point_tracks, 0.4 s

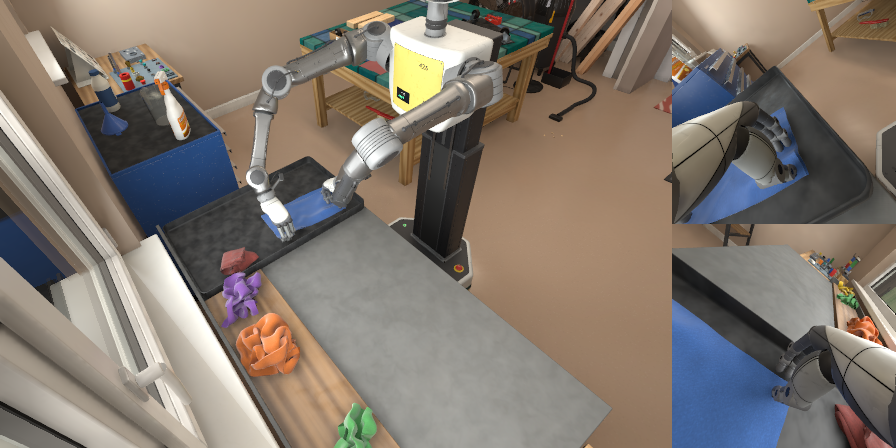R -184 30 1434, 5 67 74, 59 57 -57, 22, tips 15 32 134, 25 70 135, 7 70 136, -11 70 132. L 4 -87 1533, 5 68 73, 59 57 -58, 29, tips 15 -28 134, 25 -73 135, 7 -73 135, -11 -73 132. Base. Camera 1061, -7 -69 -72
0: (280.0, 208.4, 1.346)
1: (282.1, 227.9, 1.446)
2: (288.0, 234.6, 1.422)
3: (0.015, 0.032, 0.134)
4: (0.025, 0.070, 0.135)
5: (0.007, 0.070, 0.136)
6: (-0.011, 0.070, 0.132)
10: (334.4, 177.4, 1.446)
11: (339.7, 204.2, 1.519)
12: (332.4, 197.6, 1.547)
13: (0.015, -0.028, 0.134)
14: (0.025, -0.073, 0.135)
15: (0.007, -0.073, 0.135)
16: (-0.011, -0.073, 0.132)
base: (0.000, 0.000, 0.000)

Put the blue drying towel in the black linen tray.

0: (280.8, 208.7, 1.343)
1: (282.3, 227.6, 1.445)
2: (289.5, 235.7, 1.417)
3: (0.014, 0.027, 0.134)
4: (0.025, 0.075, 0.135)
5: (0.007, 0.075, 0.136)
6: (-0.011, 0.076, 0.132)
10: (335.3, 178.1, 1.443)
11: (341.4, 205.5, 1.513)
12: (332.7, 197.6, 1.547)
13: (0.014, -0.023, 0.134)
14: (0.025, -0.079, 0.135)
15: (0.007, -0.079, 0.135)
16: (-0.011, -0.079, 0.132)
